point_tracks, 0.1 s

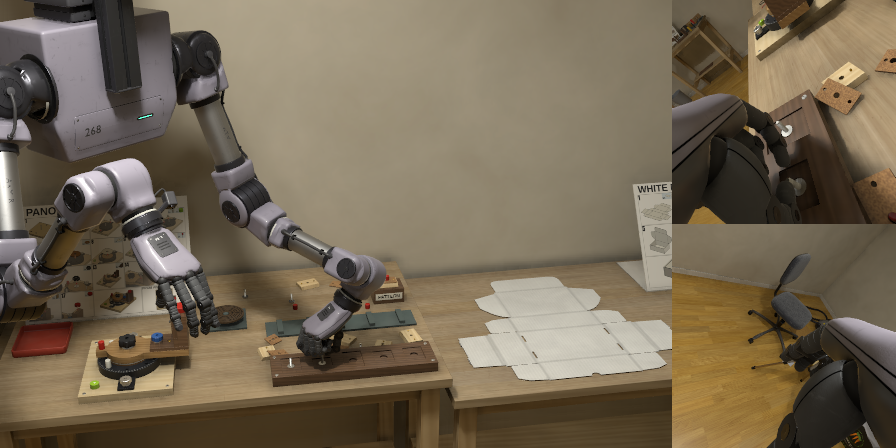R -239 139 1338, 3 92 38, 76 23 -61, 96, tips 15 -12 123, 26 105 124, 5 106 125, -16 106 122, -40 102 103. L -34 296 1893, 3 92 38, 95 -14 27, 5, tips 15 -32 109, 22 -60 110, 5 -44 73, -11 -40 66, -27 -38 59. Base. Camera 1879, -2 -92 -38
0: (176.2, 241.2, 1.292)
1: (160.3, 300.2, 1.374)
2: (208.0, 321.9, 1.303)
3: (0.015, -0.012, 0.123)
4: (0.026, 0.105, 0.124)
5: (0.005, 0.106, 0.125)
6: (-0.016, 0.106, 0.122)
7: (-0.040, 0.102, 0.103)
10: (317.9, 308.1, 1.847)
11: (325.2, 354.6, 1.897)
12: (314.6, 356.7, 1.890)
13: (0.015, -0.032, 0.109)
14: (0.022, -0.060, 0.110)
15: (0.005, -0.044, 0.073)
16: (-0.011, -0.040, 0.066)
17: (-0.027, -0.038, 0.059)
base: (0.000, 0.000, 0.000)

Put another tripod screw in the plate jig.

10: (317.6, 302.6, 1.847)
11: (324.9, 349.3, 1.896)
12: (314.2, 351.3, 1.889)
14: (0.022, -0.060, 0.109)
15: (0.005, -0.043, 0.074)
